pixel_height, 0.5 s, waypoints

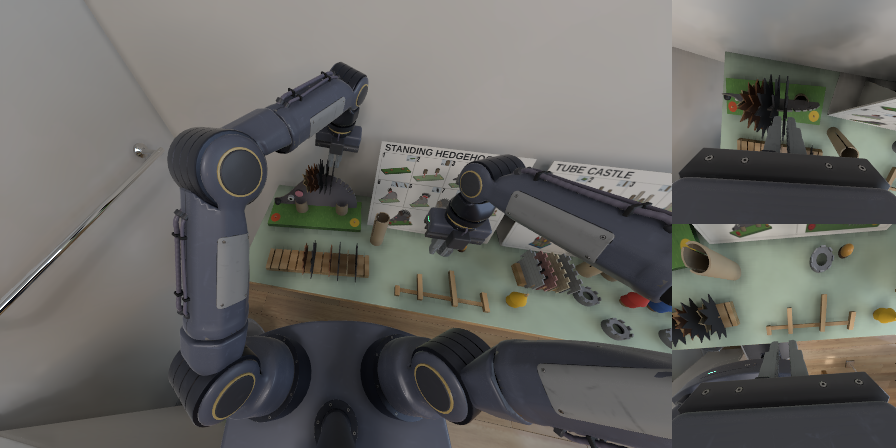R 243 471 261, 0 100 -1, 99 0 -17, 13. L -6 427 525, -12 98 16, 99 14 -8, 7. Base. Head 0 54. Camera 682, 0 81 58, 100 0 0

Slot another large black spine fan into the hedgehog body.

R377244163500493500510 L310165263500500500501 B500500500 E500500
